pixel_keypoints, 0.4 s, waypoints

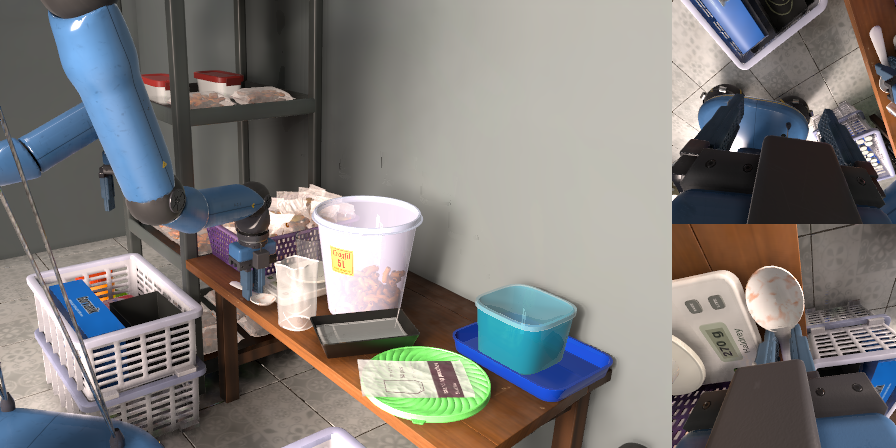R -187 153 1505, -5 93 38, -80 19 -57, 18. L -432 -39 1422, -2 94 33, 99 7 -14, 94. Camera 1082, 2 -94 -33

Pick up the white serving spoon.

R424537476427610474419613480 L293389500
